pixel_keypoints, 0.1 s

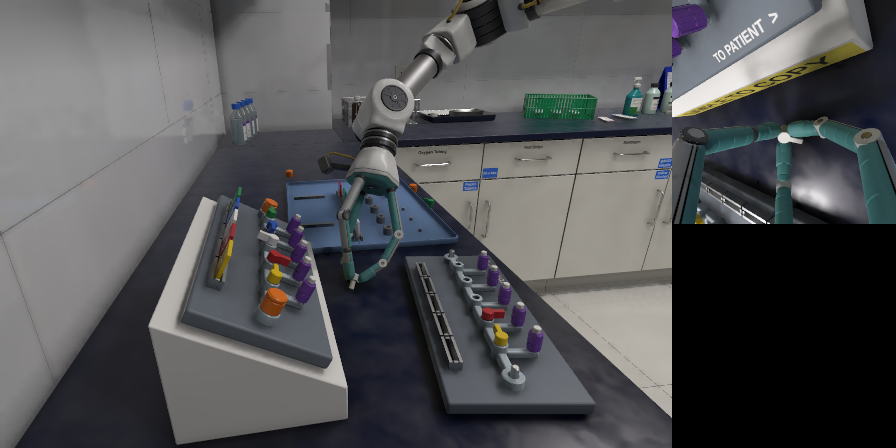R 28 76 618, -20 94 -28, 55 34 76, 9, tips 0 -10 198, 9 5 199, -10 6 199. Base. Camera 326, -2 -92 -38

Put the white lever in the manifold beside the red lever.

R531457495514564500521569489t500513495i482490492m518490492
